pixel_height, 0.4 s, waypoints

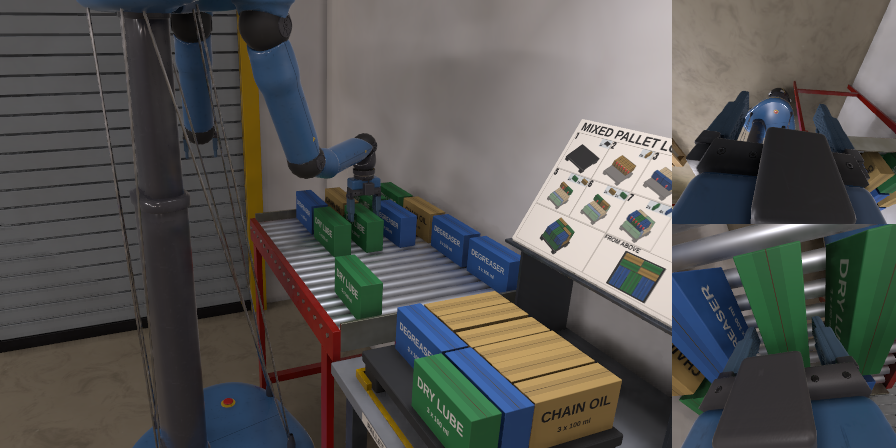R 92 599 1725, 2 100 -3, -93 0 -36, 76. L -505 503 2143, 0 100 0, 97 0 25, 94. Base. Camera 687, 0 34 94, 100 -1 0

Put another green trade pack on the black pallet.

R363214089500500500469 L200153184 B500500500
